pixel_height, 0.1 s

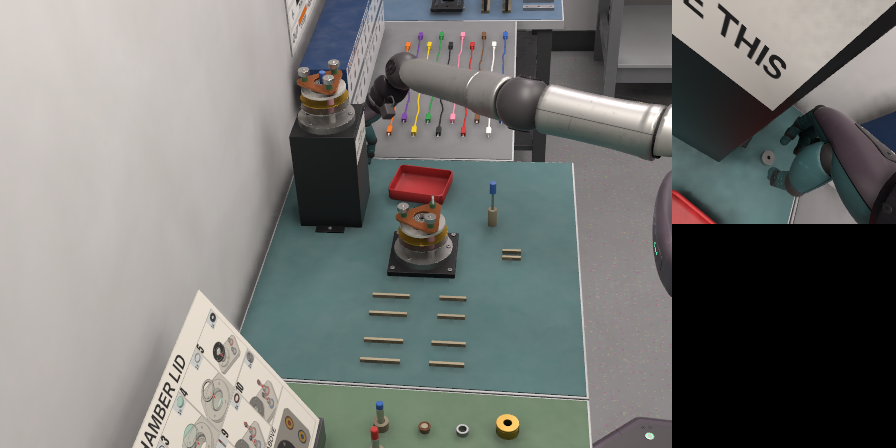R -52 1134 1754, 0 100 0, -99 0 12, 21, tips 15 22 124, 15 72 126, 6 43 74, -10 40 66, -21 39 59. Base. Camera 1180, -5 60 80, 100 8 0

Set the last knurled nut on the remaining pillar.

R354159043500500500501t500500500i500500500m500500499l500500500 B500500500
